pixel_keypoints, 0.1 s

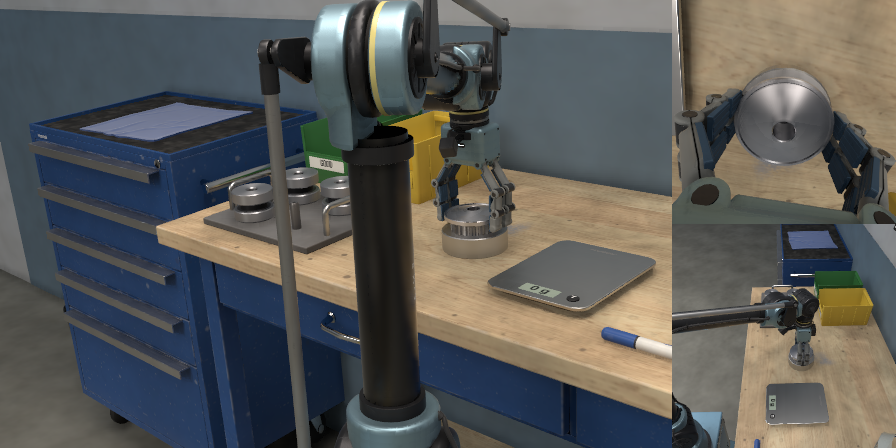R 230 -13 1530, 9 94 33, -70 -17 70, 95. Camera 570, -9 -94 -33

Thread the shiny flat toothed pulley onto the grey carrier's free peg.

R633376498660488502612472495
